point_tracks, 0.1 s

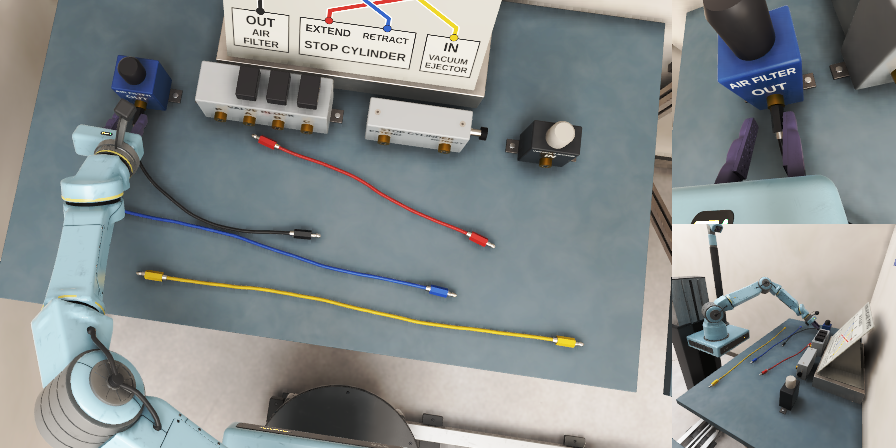R -333 -173 1089, 14 -71 69, 98 17 -2, 30. Camera 1105, 0 -14 -99
0: (110.9, 166.3, 1.006)
1: (123.1, 118.0, 1.090)
2: (152.3, 123.0, 1.089)

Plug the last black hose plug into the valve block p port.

0: (107.0, 169.5, 0.985)
1: (126.7, 120.3, 1.070)
2: (155.5, 128.6, 1.068)
